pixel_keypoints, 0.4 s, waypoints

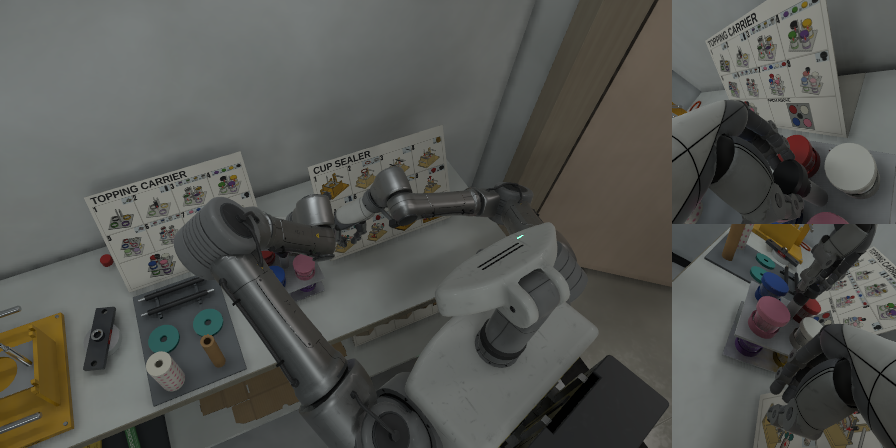R 36 46 1313, 1 59 81, -100 8 -5, 11, tips 16 37 134, 26 64 135, 7 64 135, -11 44 71. L -143 59 1238, 1 59 80, 95 25 -19, 35, tips 14 -24 134, 25 -75 135, 7 -75 135, -10 -44 66. Base. Camera 1203, -1 -59 -81

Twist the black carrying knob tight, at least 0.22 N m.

R512484500518522500504524500t500499500r500500500 L440491500447540496443523505t501481496i499507499m500508497r500499495 B500500500
